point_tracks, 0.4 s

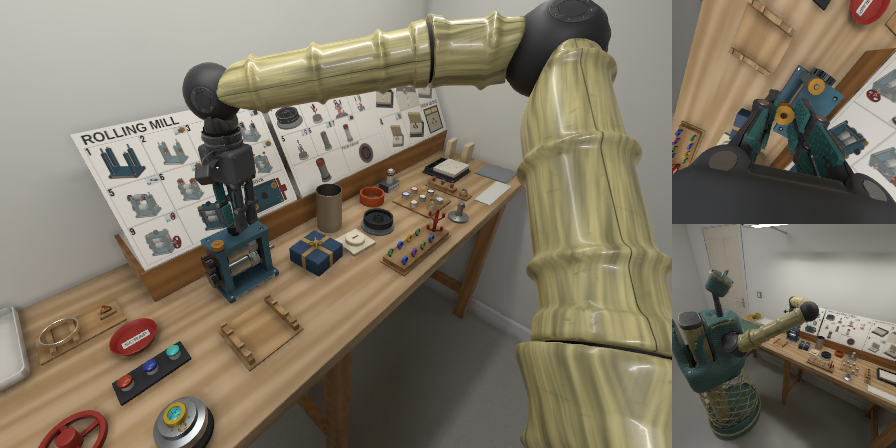R -192 -16 624, 0 82 58, -87 -28 40, 22. Base. Head -26 35. Camera 567, 0 -81 -58
0: (226.5, 158.8, 0.555)
1: (246.7, 218.1, 0.616)
2: (230.8, 212.3, 0.633)
base: (0.000, 0.000, 0.000)
head: (-0.451, 0.618)

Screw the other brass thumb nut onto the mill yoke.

0: (229.7, 152.2, 0.581)
1: (248.2, 208.1, 0.647)
2: (233.8, 206.3, 0.653)
head: (-0.449, 0.618)
